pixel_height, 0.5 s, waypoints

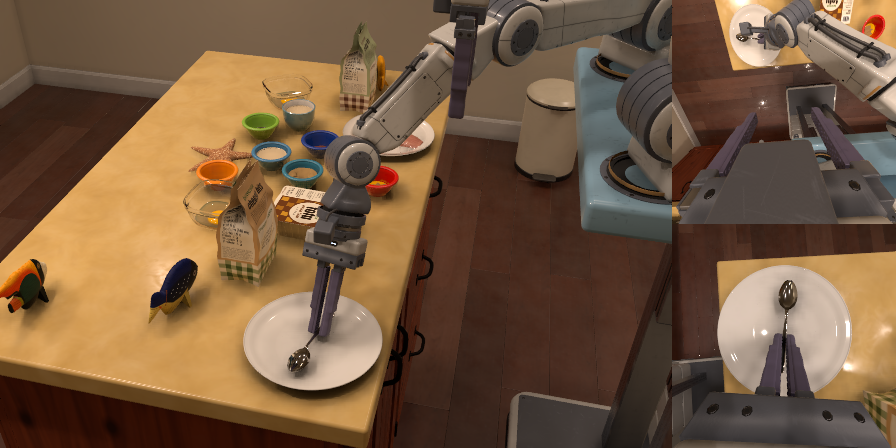R -15 748 789, -18 89 -42, -92 0 40, 6. L 155 392 824, 0 100 0, 23 0 97, 80. Camera 776, 1 58 81, 100 -1 0

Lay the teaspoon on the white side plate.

R319330016500500500494 L460090384
